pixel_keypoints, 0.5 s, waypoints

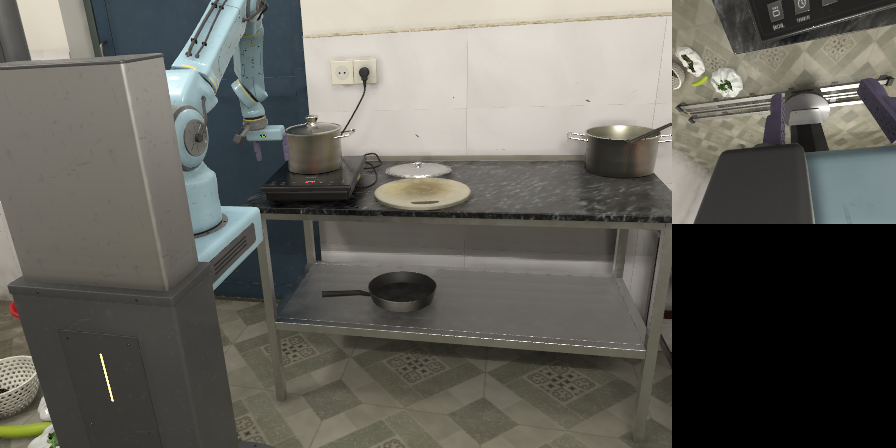R -217 -196 1607, 10 87 48, 98 1 -21, 72. Base. Camera 961, -7 -93 -36

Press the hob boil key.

R406323453398387455429386454
